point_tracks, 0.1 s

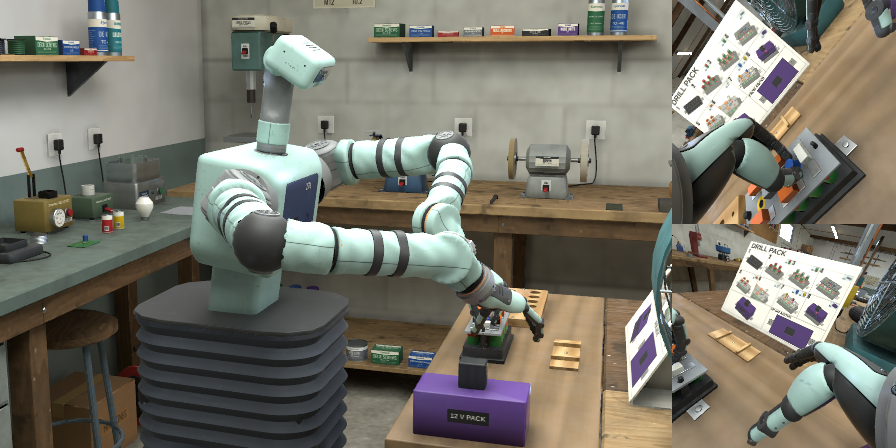R 283 178 1463, 7 76 65, 99 2 -14, 81, tips 13 -10 103, 18 89 104, 3 90 105. L 281 176 1634, 3 97 22, -95 -4 30, 6, tips 15 -25 104, 13 -51 105, 5 -38 54. Base. Camera 542, 0 -98 -18
0: (508.5, 278.5, 1.385)
1: (474.1, 328.8, 1.470)
2: (535.5, 331.3, 1.456)
3: (0.013, -0.010, 0.103)
4: (0.018, 0.089, 0.104)
5: (0.003, 0.090, 0.105)
10: (486.5, 255.2, 1.608)
11: (478.8, 317.0, 1.638)
12: (493.1, 318.1, 1.630)
13: (0.015, -0.025, 0.104)
14: (0.013, -0.051, 0.105)
15: (0.005, -0.038, 0.054)
base: (0.000, 0.000, 0.000)

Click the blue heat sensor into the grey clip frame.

0: (508.6, 278.5, 1.385)
1: (474.1, 328.8, 1.470)
2: (535.5, 331.3, 1.456)
10: (486.5, 255.3, 1.608)
11: (476.1, 316.9, 1.640)
12: (495.9, 318.3, 1.629)
13: (0.012, -0.019, 0.104)
14: (0.012, -0.058, 0.105)
15: (0.005, -0.037, 0.059)
